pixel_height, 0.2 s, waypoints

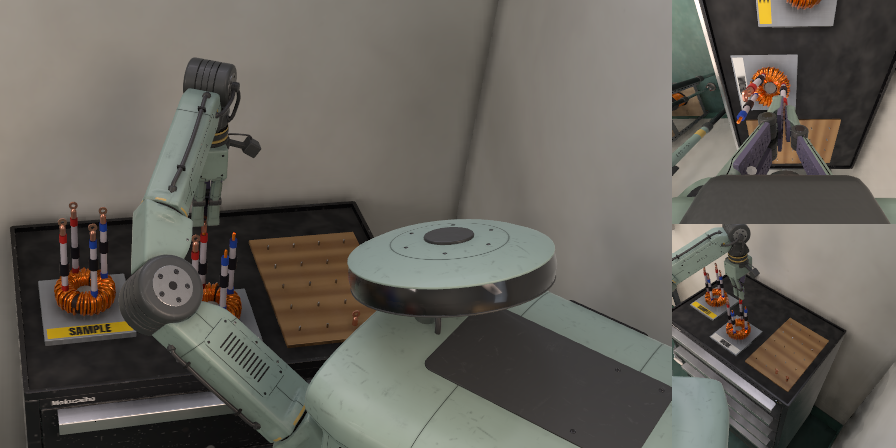R -112 1049 1538, 0 100 0, -26 0 97, 1. Base. Camera 1244, 6 56 83, 99 -10 0

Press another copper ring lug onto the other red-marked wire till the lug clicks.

R204217189500500501499 B500500500
